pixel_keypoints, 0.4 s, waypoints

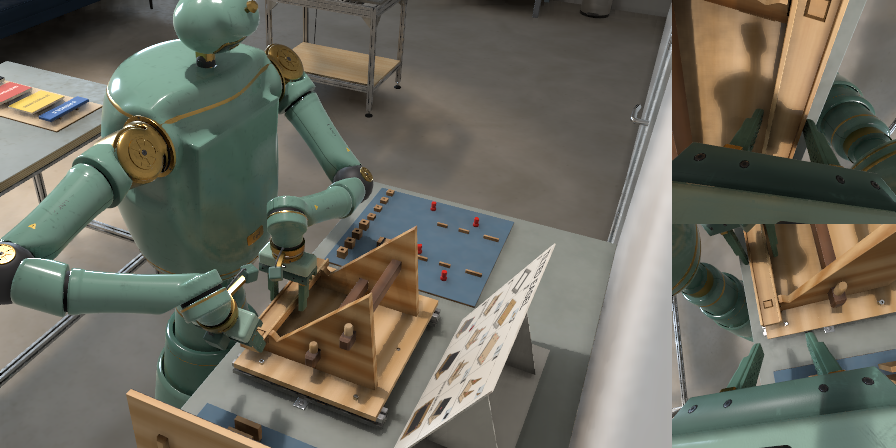R -168 208 1271, 19 46 87, 90 26 -34, 60. L -100 159 1478, -2 83 56, -90 -26 34, 56. Base. Camera 1037, 2 -82 -56

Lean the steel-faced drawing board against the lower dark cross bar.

R385634498388658498426679498 L451541499 B500500500
